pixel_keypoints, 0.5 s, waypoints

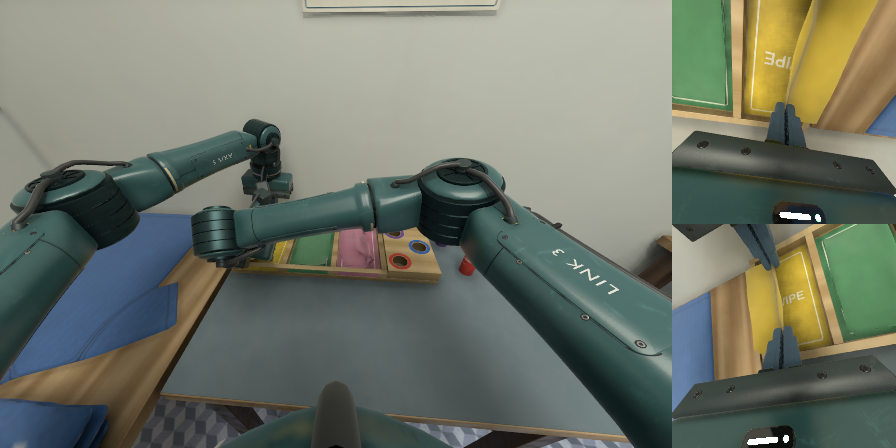R -179 50 502, -11 18 98, 97 22 7, 2. L -171 -24 605, -7 77 63, -99 -11 2, 2. Base. Head 0 37. Camera 400, 0 -80 -60

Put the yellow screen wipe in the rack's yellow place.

R418532519430538517437539514 L446434512445492510450493511
